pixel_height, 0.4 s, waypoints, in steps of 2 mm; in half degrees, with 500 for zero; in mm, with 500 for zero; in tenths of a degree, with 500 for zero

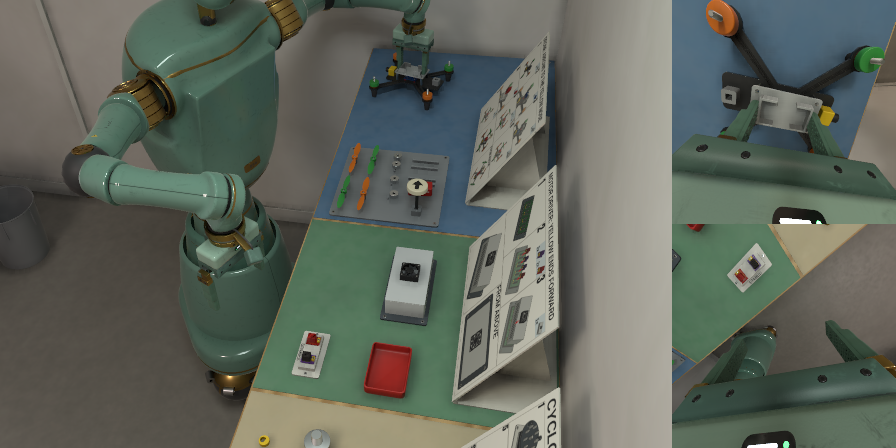R -224 939 857, 0 100 0, -60 0 -80, 110. L 179 1081 1830, 0 100 0, -88 0 47, 66. Base. Camera 2006, -3 68 73, 100 4 0

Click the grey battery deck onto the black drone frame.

R236282533 L411066462500500500510 B500500500
